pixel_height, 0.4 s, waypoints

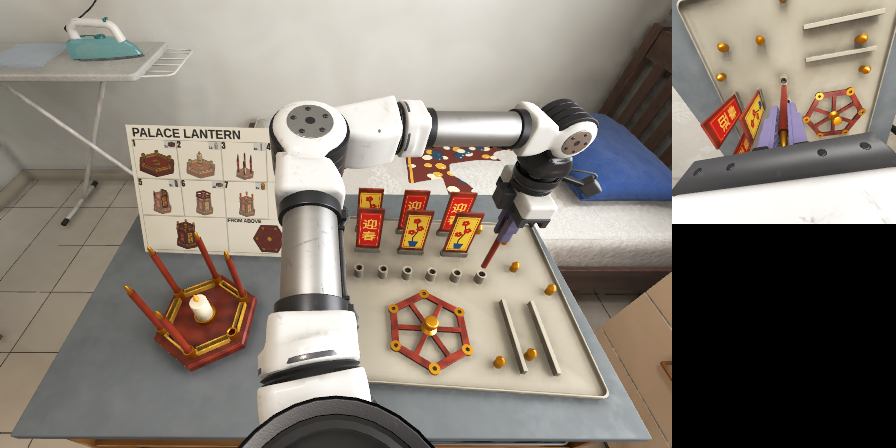R 321 473 419, 0 100 1, 0 1 -100, 11. Base. Head 0 47. Camera 646, 0 73 68, 100 0 0

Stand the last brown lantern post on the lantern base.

R438236202500500500489 B500500500
